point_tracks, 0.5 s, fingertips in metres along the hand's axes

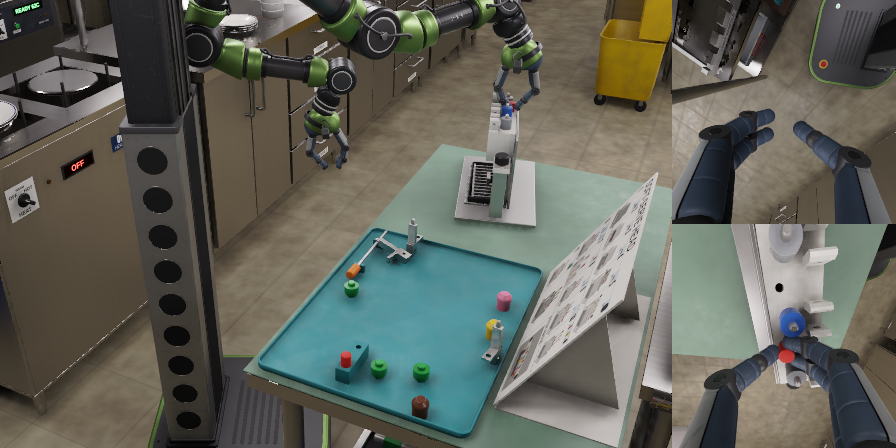R 410 -280 1742, -5 84 54, -97 -16 17, 5, tips 0 -12 145, 12 7 144, -12 13 146. L -12 -160 1946, 20 84 51, -98 19 7, 20, tips 0 19 145, 12 -18 147, -12 -18 147. Base. Camera 1772, 0 -86 -51
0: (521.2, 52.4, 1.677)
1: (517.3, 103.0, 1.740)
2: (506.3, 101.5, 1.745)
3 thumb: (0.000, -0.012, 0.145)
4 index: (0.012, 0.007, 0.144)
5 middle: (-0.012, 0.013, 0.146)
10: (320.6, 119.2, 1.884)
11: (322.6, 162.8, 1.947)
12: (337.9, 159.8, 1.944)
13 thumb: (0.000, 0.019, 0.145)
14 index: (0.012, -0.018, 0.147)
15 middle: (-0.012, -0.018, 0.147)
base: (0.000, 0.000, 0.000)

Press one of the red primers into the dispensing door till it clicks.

0: (521.8, 52.8, 1.678)
1: (517.2, 103.1, 1.741)
2: (508.4, 102.0, 1.745)
3 thumb: (0.000, 0.004, 0.138)
4 index: (0.012, -0.001, 0.141)
5 middle: (-0.012, 0.000, 0.141)
10: (321.7, 119.2, 1.884)
11: (323.4, 162.8, 1.947)
12: (338.8, 159.8, 1.944)
